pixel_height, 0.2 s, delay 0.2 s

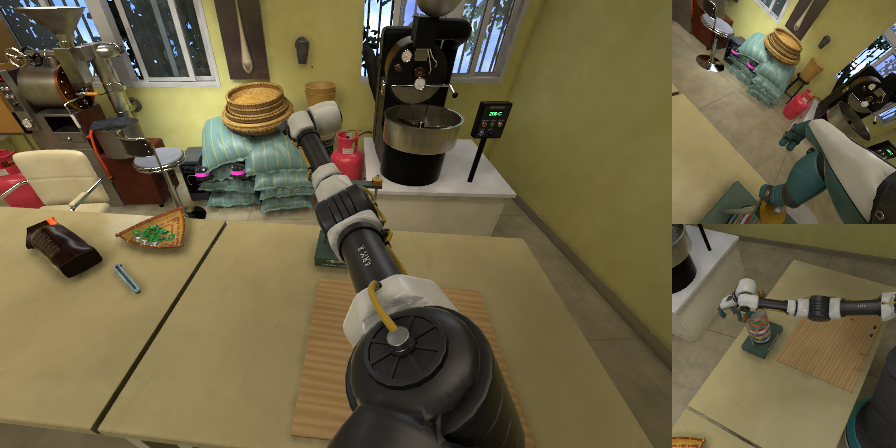R -60 421 814, -2 100 6, -16 -7 99, 64, tips 23 6 124, 24 84 125, 7 84 125, -10 40 66, -21 39 60. Base. Head -62 38. Camera 748, 0 62 78, 100 0 0

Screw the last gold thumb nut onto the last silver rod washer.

R322166326501499499491t481509498i500500500m500500500r500500500l501500500 B500500499 E501500
